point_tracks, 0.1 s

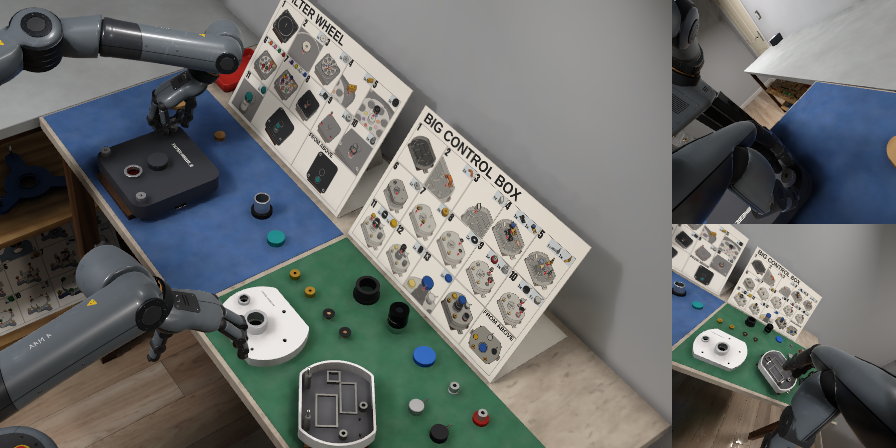R -202 172 1332, -8 70 71, 93 -20 30, 96, tips 17 -13 122, 29 106 123, 6 107 125, -18 107 121. L -336 -209 1924, -8 70 71, 92 -22 31, 29, tips 17 -24 124, 26 -70 125, 6 -69 125, -13 -40 66. Base. Camera 2180, 8 -70 -71
0: (192.0, 288.8, 1.247)
1: (154.3, 352.6, 1.315)
2: (233.5, 333.7, 1.350)
3: (0.017, -0.013, 0.122)
4: (0.029, 0.106, 0.123)
5: (0.006, 0.107, 0.125)
6: (-0.018, 0.107, 0.121)
10: (170.2, 75.4, 1.839)
11: (184.4, 120.2, 1.932)
12: (161.3, 124.5, 1.917)
13: (0.017, -0.024, 0.124)
14: (0.026, -0.070, 0.125)
15: (0.006, -0.069, 0.125)
16: (-0.013, -0.040, 0.066)
base: (0.000, 0.000, 0.000)

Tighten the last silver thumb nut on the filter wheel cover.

0: (192.1, 288.7, 1.247)
1: (154.4, 352.5, 1.315)
2: (233.6, 333.5, 1.350)
10: (170.0, 75.5, 1.839)
11: (183.0, 118.5, 1.936)
12: (162.3, 126.3, 1.913)
14: (0.025, -0.070, 0.125)
15: (0.006, -0.070, 0.124)
